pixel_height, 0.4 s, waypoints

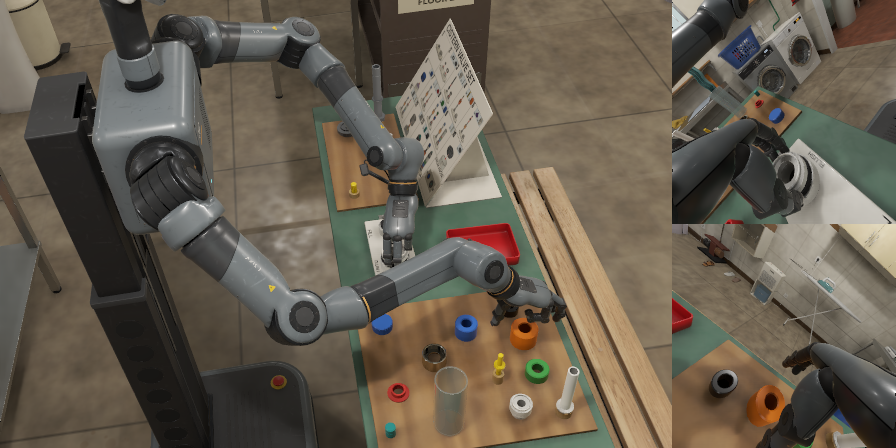R 283 1231 946, 0 100 0, 99 0 13, 96, tips 17 -13 122, 29 106 124, 6 107 124, -13 40 67. L 35 1262 1172, 1 100 1, 13 -1 99, 51, tips 17 -13 123, 27 -81 125, 6 -80 124, -14 -42 57. Base. Camera 1310, -5 70 71, 100 8 0

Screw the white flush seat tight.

R525315078500500500500t500500500i500500500m500500500r500500500 L394250047500592501485t500481497i499510499m500509498r500501500 B500500500
